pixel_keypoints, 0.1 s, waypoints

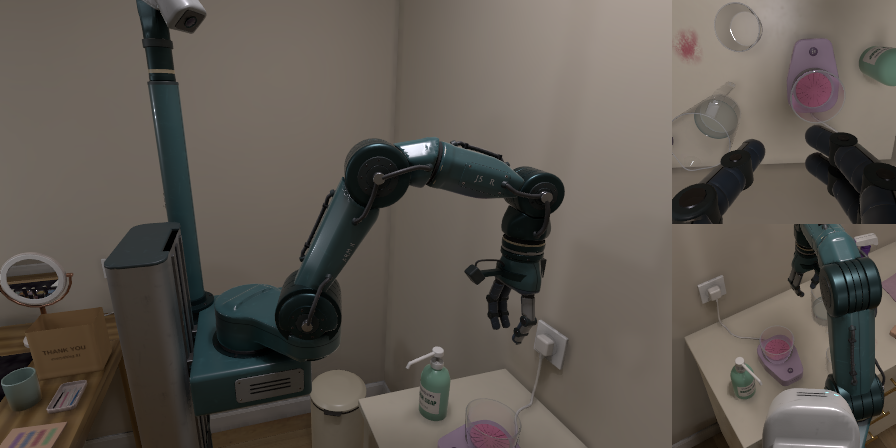R 285 168 616, 0 95 31, -26 -29 92, 24, tips 0 -19 128, 10 19 126, -10 19 126. Camera 718, -1 -95 -31

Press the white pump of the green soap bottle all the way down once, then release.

R682550500676656518668645483t500511495i500485495m500485495
